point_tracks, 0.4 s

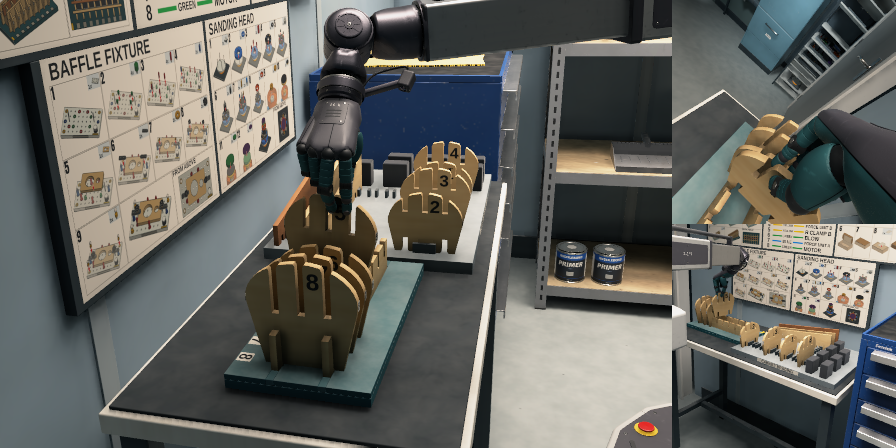R 9 -28 956, 2 94 35, -23 34 -91, 3, tips 15 37 122, 23 58 122, 1 54 122, -8 28 64, -17 31 57. Base. Camera 518, -4 -93 -36
0: (340.2, 112.9, 0.915)
1: (343.7, 199.0, 0.967)
2: (339.7, 204.5, 0.946)
3: (0.015, 0.037, 0.122)
4: (0.023, 0.058, 0.122)
5: (0.001, 0.054, 0.122)
6: (-0.008, 0.028, 0.064)
7: (-0.017, 0.031, 0.057)
base: (0.000, 0.000, 0.000)

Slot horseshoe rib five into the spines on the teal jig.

0: (340.1, 115.2, 0.913)
1: (343.1, 201.7, 0.964)
2: (339.7, 206.5, 0.946)
3: (0.012, 0.057, 0.113)
4: (0.022, 0.051, 0.120)
5: (0.005, 0.041, 0.114)
6: (-0.008, 0.029, 0.063)
7: (-0.016, 0.031, 0.057)
